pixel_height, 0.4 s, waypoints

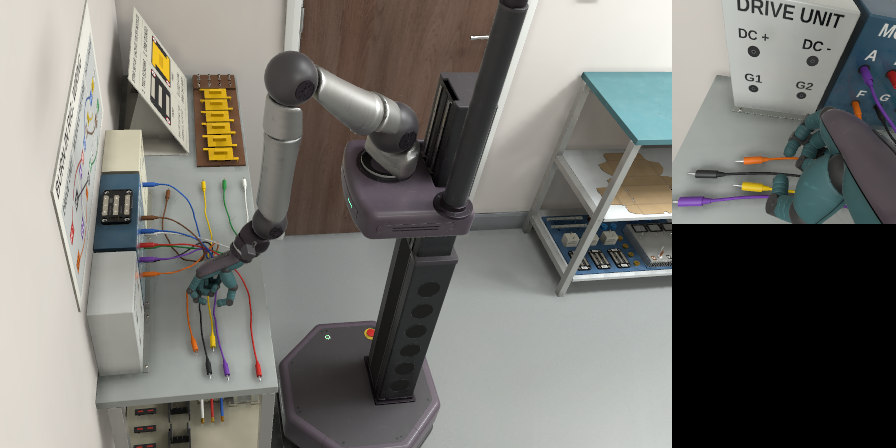R -148 1202 982, 0 90 -44, -100 4 8, 11, tips 17 29 107, 18 65 108, 7 44 75, -10 40 66, -21 39 60. Base. Camera 1295, 7 68 73, 99 -11 0

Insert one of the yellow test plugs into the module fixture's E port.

R216335019502471504501t500501500i500499500m500500499r500500500l500500500 B500500500
